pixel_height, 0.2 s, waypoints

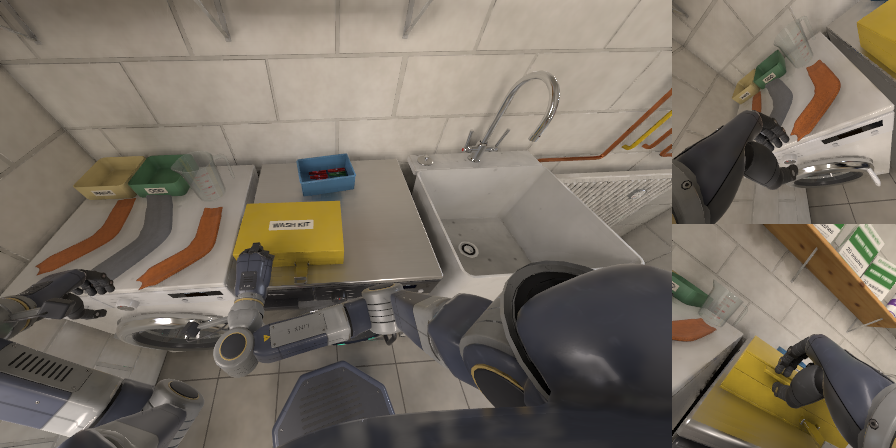R -205 520 298, -5 70 71, -5 -71 70, 13, tips 15 31 124, 23 57 124, 6 60 123, -10 40 63, -21 39 58. L -505 483 176, -3 100 8, 30 9 -95, 36, tips 15 -21 124, 21 -72 125, 4 -72 125, -12 -73 122, -28 -75 109. Base. Head -17 51. Camera 597, 0 78 63, 100 0 0

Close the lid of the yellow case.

R257263076498501500510t500495500i501509501m500509502r500500501l500500500 L102299114500500500499t500500499i500500500m500500500r500500500l499501501 B500500500 E499500
